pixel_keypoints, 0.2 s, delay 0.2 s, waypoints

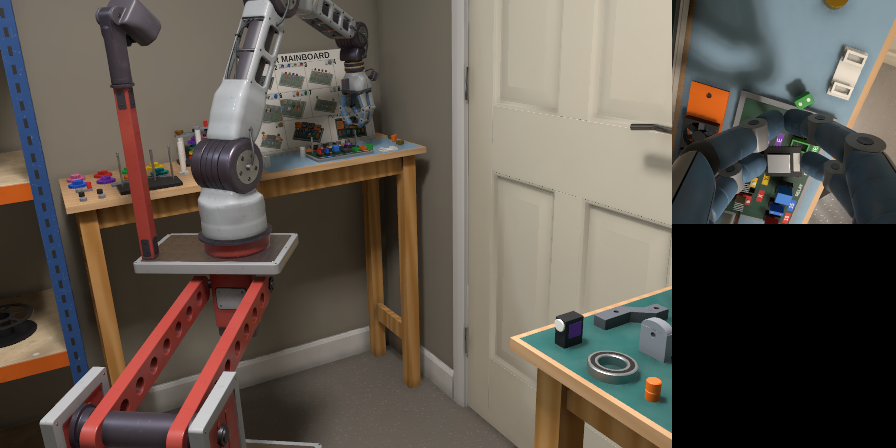R 71 -313 1959, 10 93 35, 70 19 -69, 0, tips 18 -6 146, 18 7 146, -18 20 146, -18 -22 146. Base. Camera 1272, -6 -95 -32

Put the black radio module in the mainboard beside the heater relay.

R509295481515354483517355482t500503499i500496498m500495498r500505499 B500500500
